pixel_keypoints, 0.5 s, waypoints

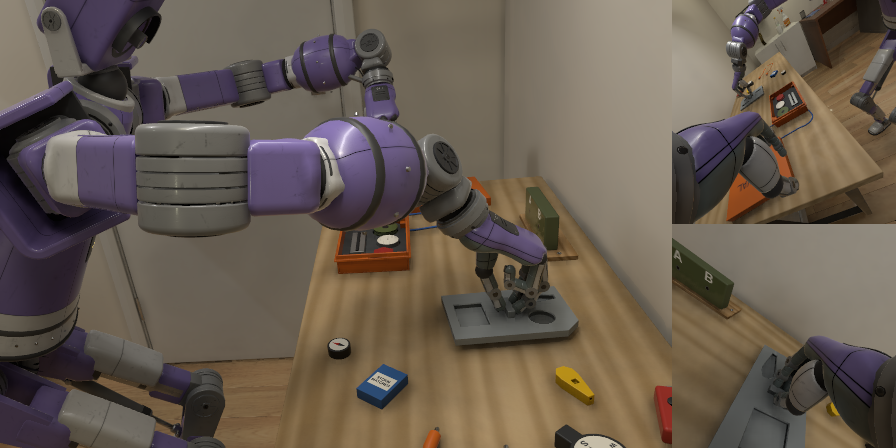R 230 101 742, 12 91 41, 99 -7 -12, 5, tips 15 34 124, 24 53 125, 7 54 125, -10 41 58. L 91 -149 1185, 11 91 41, -5 -40 91, 22, tips 16 -21 125, 15 -72 126, 7 -43 74, -10 -40 66. Base. Camera 451, -11 -91 -41

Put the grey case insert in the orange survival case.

R673478494665605494680603495t502520493i497490495m499491495r499502498 L537308500541388502543398498t500500500i500501500m500500500r500500500
